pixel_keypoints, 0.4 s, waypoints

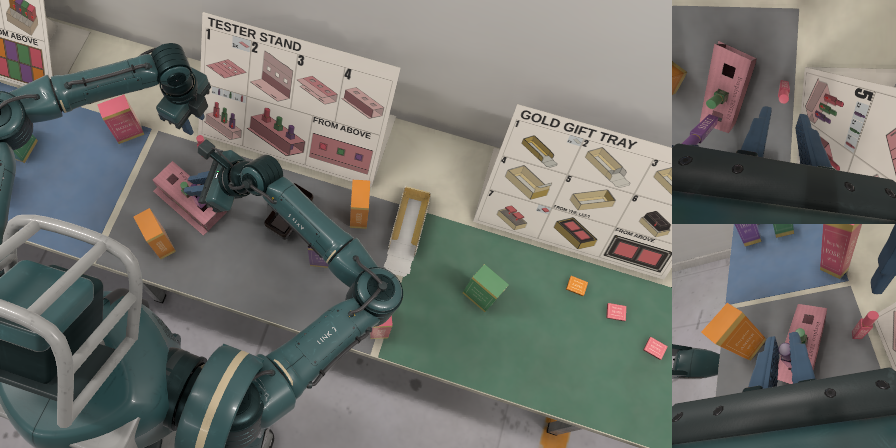R -288 -77 1411, -74 5 67, 25 -90 35, 14. L -297 -213 1455, 0 35 94, 51 -81 30, 30. Base. Camera 1445, 0 -35 -94

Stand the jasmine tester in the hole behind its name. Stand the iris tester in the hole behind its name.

R395438505356453508360437505 L345301500 B500500500
